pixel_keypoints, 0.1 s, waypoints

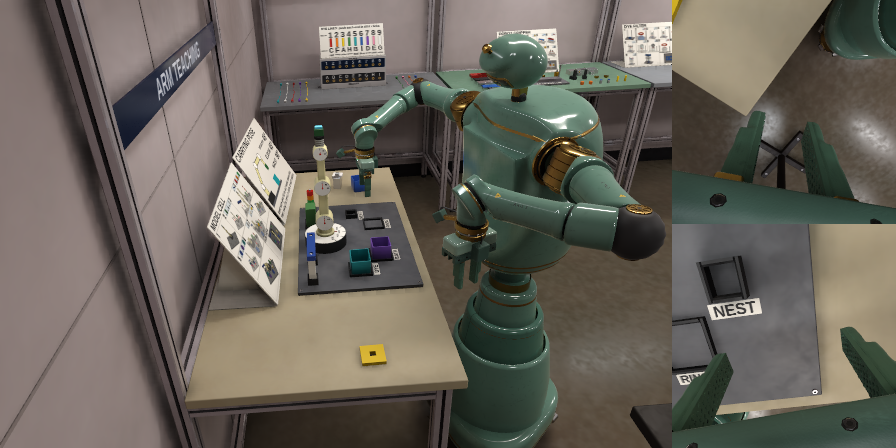R 105 -132 1796, 4 87 49, -14 -48 87, 92. L 293 125 1120, 5 87 50, 89 -27 37, 33. Base. Camera 1727, -5 -87 -50

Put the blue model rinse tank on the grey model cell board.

R523385556526437559521422551 L632515499638575501617588499 B500500500
